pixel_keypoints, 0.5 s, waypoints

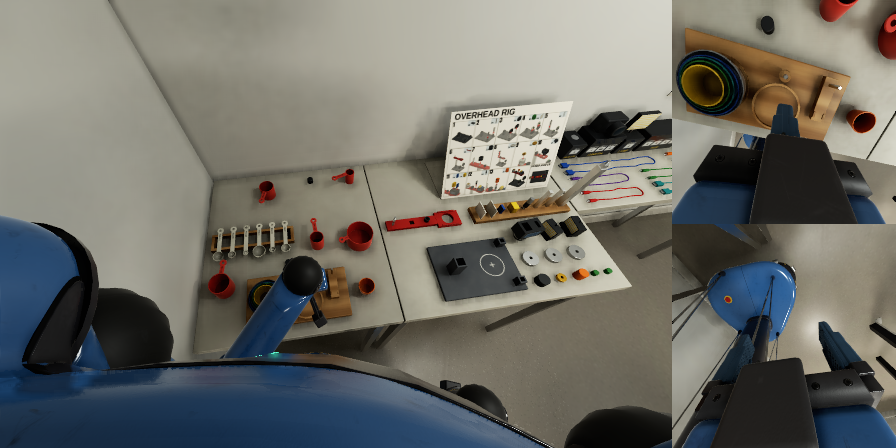R 230 420 626, 0 53 85, 98 18 -11, 94. L -76 170 728, -6 32 94, 98 -18 12, 0. Base. Head 12 58. Camera 808, 0 -53 -85

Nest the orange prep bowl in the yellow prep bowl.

R617773500 L529585537531593527525589536 B500500500
